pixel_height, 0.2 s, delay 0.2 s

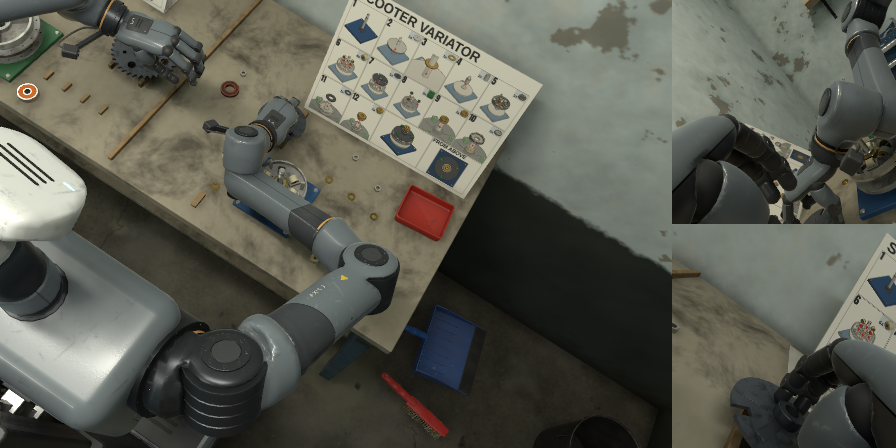R 52 1071 677, 13 94 31, 51 -33 80, 49, tips 17 17 123, 27 81 125, 6 82 124, -14 43 56. L -135 920 668, 52 84 -13, -82 54 21, 31, tips 17 -23 123, 26 -70 124, 6 -71 125, -15 -71 121. Base. Camera 1106, 16 91 38, 99 -17 0

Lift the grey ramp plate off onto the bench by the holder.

R276124033500500500485t500516498i500489498m500488498r500500500 L182076186500500500499t500500500i500501500m500500500r500500500
